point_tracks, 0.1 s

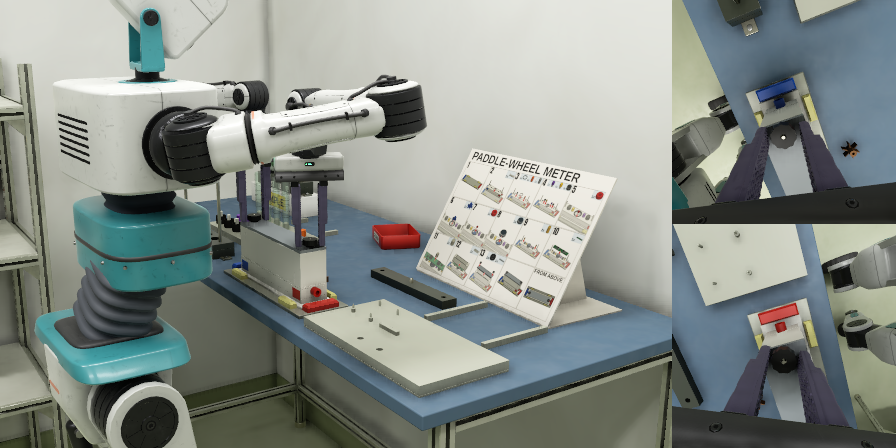R -50 29 1589, 1 97 24, -99 4 -11, 34. L -178 -20 1790, 1 97 25, 94 -9 33, 37. Base. Camera 550, -1 -97 -24
0: (307.8, 177.3, 1.560)
1: (322.8, 237.6, 1.592)
2: (295.1, 238.8, 1.586)
10: (251.8, 159.6, 1.760)
11: (266.3, 212.8, 1.799)
12: (240.6, 215.1, 1.781)
base: (0.000, 0.000, 0.000)

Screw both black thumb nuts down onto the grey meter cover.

0: (308.1, 177.1, 1.559)
1: (320.4, 237.5, 1.592)
2: (297.7, 238.6, 1.585)
10: (251.7, 159.5, 1.760)
11: (263.1, 212.9, 1.798)
12: (243.5, 214.8, 1.782)
